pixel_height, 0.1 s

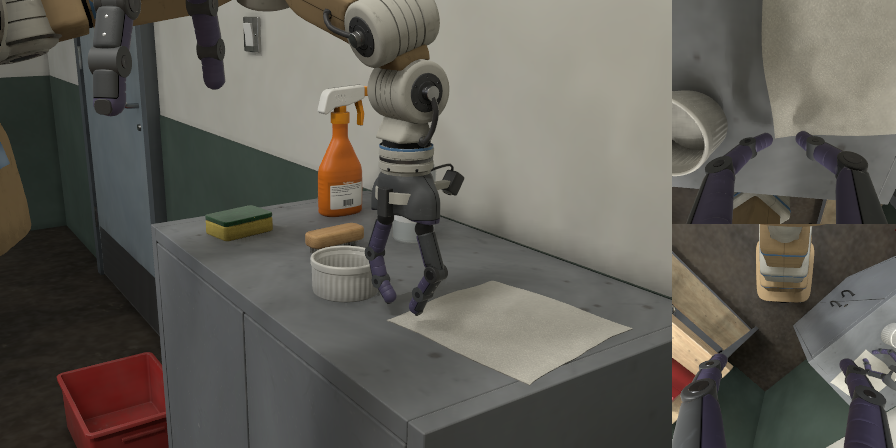R -108 41 473, 0 100 0, 23 0 97, 126, tips 0 -74 146, 0 74 147. L 76 315 770, 0 100 0, 65 0 -76, 26, tips 0 22 146, 0 -21 146. Camera 349, 0 28 96, 100 0 0

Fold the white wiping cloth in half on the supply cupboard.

R168077307500500500500 L401305020500500500501i500499500
